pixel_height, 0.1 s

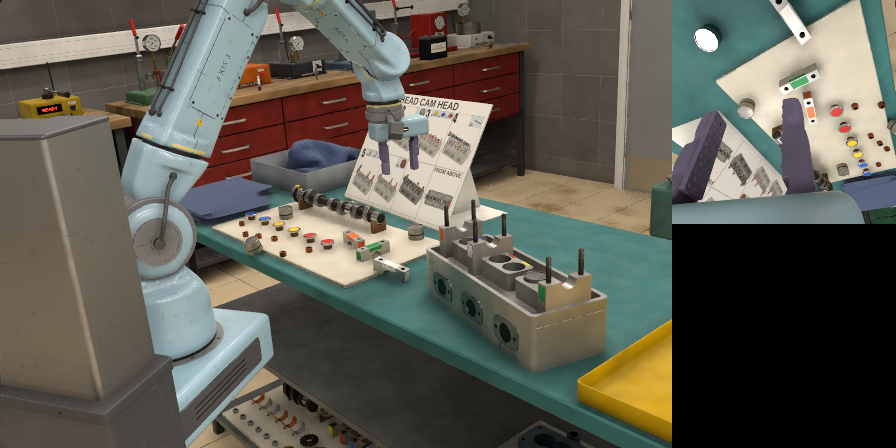R 69 318 1255, 0 100 0, -94 0 -34, 46. Base. Camera 535, -3 32 95, 100 9 0

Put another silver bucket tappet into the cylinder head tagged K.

R372166210500500500500 B500500500
